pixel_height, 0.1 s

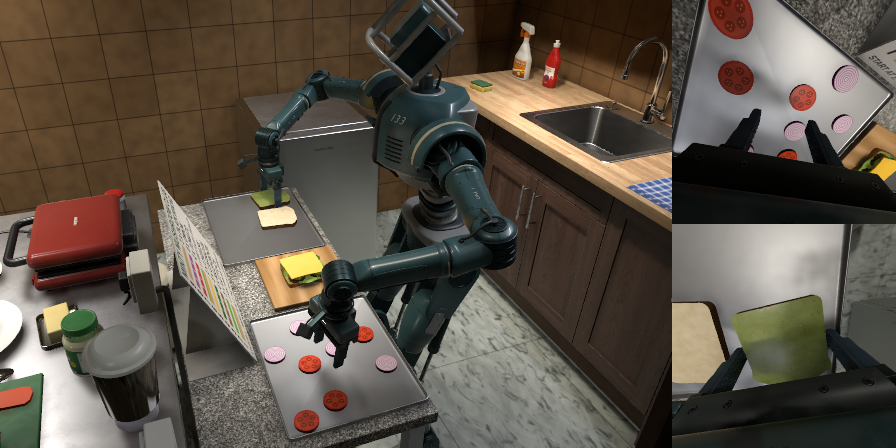R -215 899 1640, 0 100 0, -46 0 89, 110. L -16 838 869, -11 98 16, -57 -19 80, 62. Base. Camera 915, 0 52 85, 100 0 0

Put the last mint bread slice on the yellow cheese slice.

R270197015500500500501 L333371068487494490500 B500500500
